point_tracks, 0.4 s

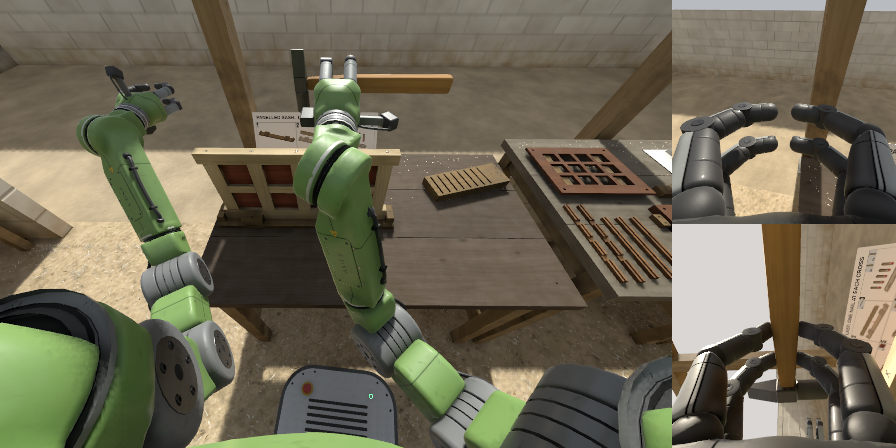R 5 -253 427, 3 -79 61, -1 61 79, 19, tips 18 -16 145, 18 19 146, -18 18 146, -18 -14 145. L -473 -346 628, -16 -72 68, 99 -13 10, 11, tips 18 14 131, 18 -14 130, -18 -14 131, -18 14 131. Base. Head 6 53. Camera 1410, 0 -60 -80
0: (335.7, 117.4, 0.354)
1: (337.7, 70.7, 0.411)
2: (337.4, 93.8, 0.442)
3: (0.018, -0.016, 0.145)
4: (0.018, 0.019, 0.146)
5: (-0.018, 0.018, 0.146)
6: (-0.018, -0.014, 0.145)
10: (138.4, 110.4, 0.547)
11: (162.8, 92.0, 0.629)
12: (150.3, 92.9, 0.626)
13: (0.018, 0.014, 0.131)
14: (0.018, -0.014, 0.130)
15: (-0.018, -0.014, 0.131)
16: (-0.018, 0.014, 0.131)
base: (0.000, 0.000, 0.000)
head: (0.101, 0.920)

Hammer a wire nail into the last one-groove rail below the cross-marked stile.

0: (335.7, 117.1, 0.352)
1: (337.7, 75.0, 0.416)
2: (337.4, 89.1, 0.435)
3: (0.019, 0.012, 0.130)
4: (0.018, -0.025, 0.117)
5: (-0.019, -0.024, 0.120)
6: (-0.019, 0.027, 0.118)
10: (138.2, 110.4, 0.546)
11: (162.7, 91.9, 0.629)
12: (149.9, 92.8, 0.626)
14: (0.018, -0.014, 0.131)
base: (0.027, -0.107, -0.063)
